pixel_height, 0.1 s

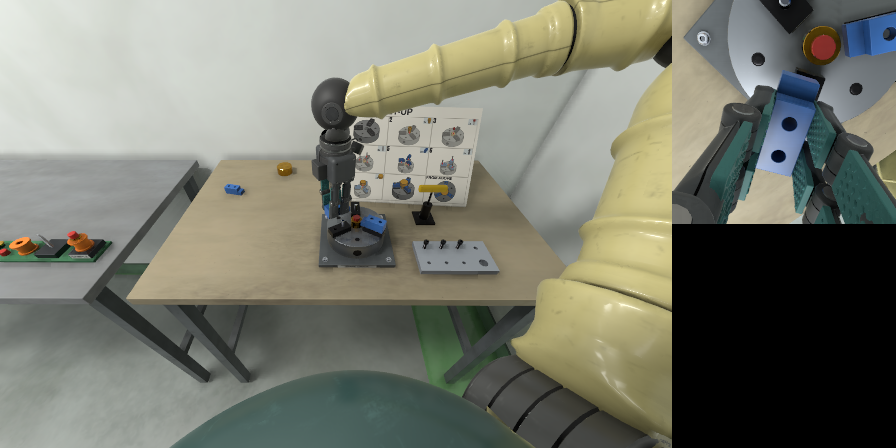R -2 380 463, 0 100 1, 50 1 -87, 24. Base. Head -21 44. Camera 522, 0 69 72, 100 0 0

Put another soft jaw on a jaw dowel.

R338210132499501499476 B500500500 E501500
